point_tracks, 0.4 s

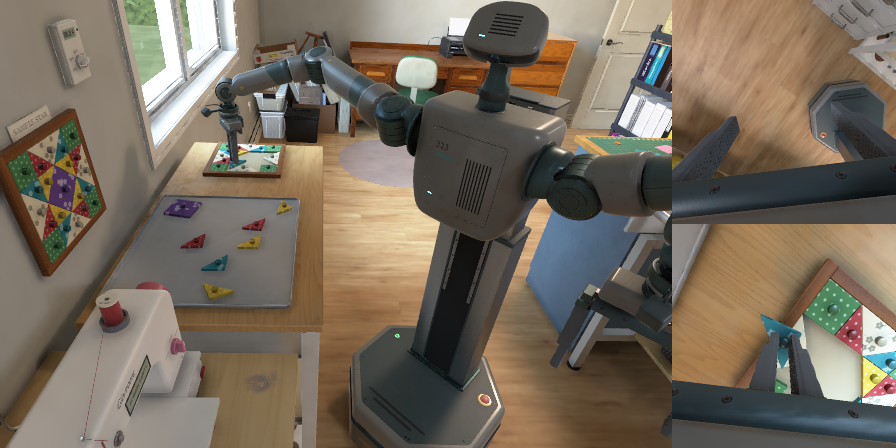R -387 -249 1547, -4 83 56, -48 -50 72, 14. L 373 223 551, -5 83 56, -70 -43 57, 128. Base. Camera 1594, 5 -83 -56
0: (229.9, 127.4, 1.480)
1: (234.7, 159.5, 1.535)
2: (232.0, 156.0, 1.559)
10: (653.0, 326.9, 0.484)
11: (554.9, 354.1, 0.593)
12: (674.3, 426.0, 0.509)
base: (0.000, 0.000, 0.000)

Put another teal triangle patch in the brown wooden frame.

0: (227.7, 125.8, 1.532)
1: (231.5, 156.4, 1.589)
2: (230.5, 153.6, 1.610)
10: (652.8, 327.2, 0.484)
11: (554.7, 354.3, 0.593)
12: (674.1, 426.2, 0.509)
